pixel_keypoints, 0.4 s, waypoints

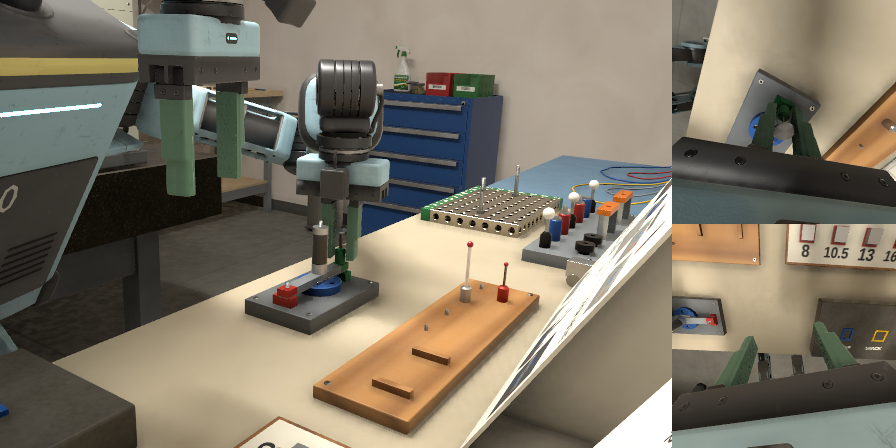R -107 -44 520, -3 96 26, -31 24 -92, 70. L 6 33 829, -3 96 26, 95 11 -29, 20. Camera 310, 4 -96 -26

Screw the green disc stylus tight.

R368194500 L506402500522539498486532502
